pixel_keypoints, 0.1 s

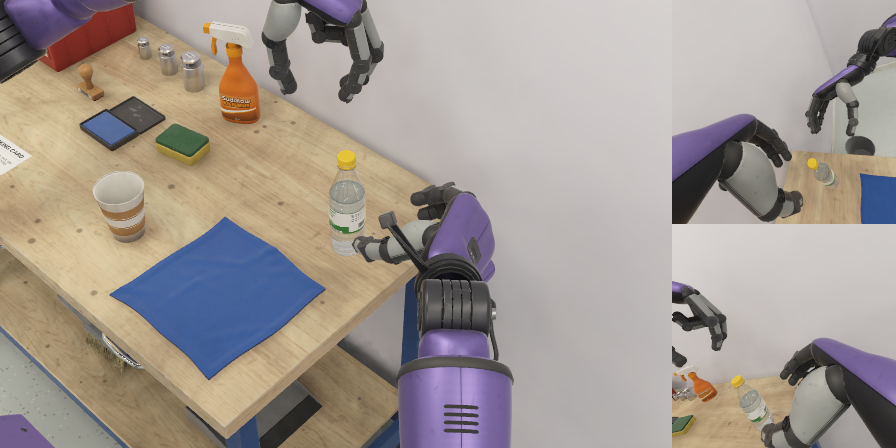R 95 0 1483, -52 -5 85, 75 -49 44, 104, tips 26 17 218, 37 147 219, 7 147 219, -22 148 213, -48 151 191. L -27 -230 1503, -2 71 71, -100 -5 2, 67, tips 26 -33 218, 41 -126 219, 11 -127 219, -17 -70 116, -37 -69 104. Camera 2129, -1 -71 -71

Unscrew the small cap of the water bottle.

R598524532521527527581472526t500499500i500500500m500500500r500499500l500500500 L496223498476314501519321494t501485497i499509498m500509497r500499495l501500496
